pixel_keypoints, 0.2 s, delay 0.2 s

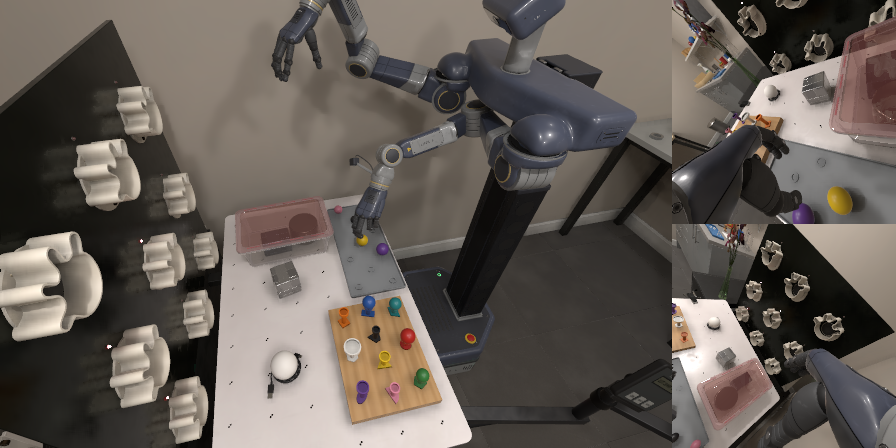R -91 -410 858, 3 71 70, -75 48 -45, 96, tips 15 -12 123, 21 106 124, 4 106 125, -13 107 122, -28 104 102. L 90 9 1028, 3 71 70, 52 -61 60, 54, tips 15 -12 125, 23 -81 126, 7 -81 126, -10 -40 66, -21 -39 59. Base. Camera 881, -3 -71 -70

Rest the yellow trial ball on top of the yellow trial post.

R460192500t500500500 L526466576530497566521514576t500500500i500500500m500499500r500500500l500500500 B500500500
